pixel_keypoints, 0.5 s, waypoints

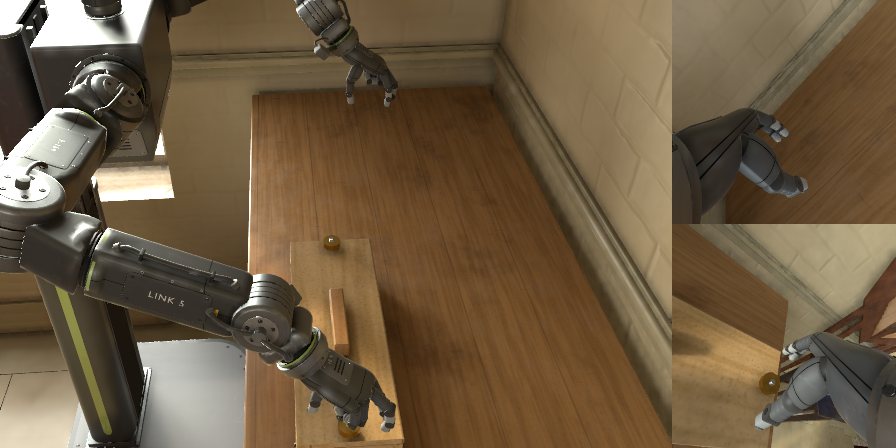R 17 242 919, 1 78 63, 98 13 -18, 81, tips 12 -8 104, 20 88 105, 5 88 105, -8 34 56, -18 33 50. L 67 -251 1445, 1 79 62, -100 -2 4, 60, tips 12 -3 104, 20 -75 106, 6 -76 105, -8 -34 55, -18 -33 50. Base. Camera 893, 0 -78 -62

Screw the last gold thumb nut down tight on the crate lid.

R512699508487784504537798510t500519501i500478501m500483500r500500500l500500500 L533229500511312500553314500i500500500m500500500r500500499l500500499 B501500500
